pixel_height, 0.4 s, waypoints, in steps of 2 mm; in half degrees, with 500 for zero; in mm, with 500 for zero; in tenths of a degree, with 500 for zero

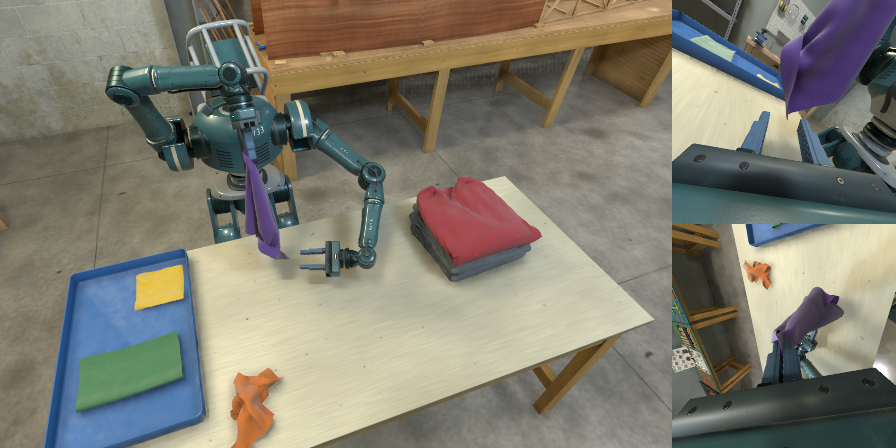R -228 636 915, 17 87 -47, -42 49 76, 2. L -105 1022 874, -100 5 1, -1 -35 94, 40. Base. Camera 1938, 0 70 71, 100 0 0

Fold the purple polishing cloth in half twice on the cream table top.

R251154651500500500498 L301259458
